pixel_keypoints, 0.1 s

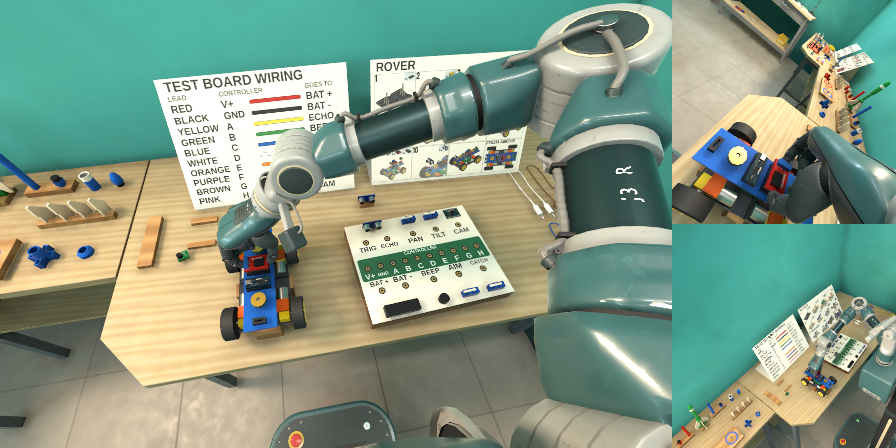R -145 65 525, 3 60 80, -99 15 -8, 23, tips 15 20 124, 15 71 125, 6 45 63, -10 43 56, -22 42 50. Base. Head -10 54. Camera 1357, 0 -58 -81

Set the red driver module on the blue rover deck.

R398493506426551505411555508t501517497i502483496m500500500r500500500l500500500 B500500500 E499500
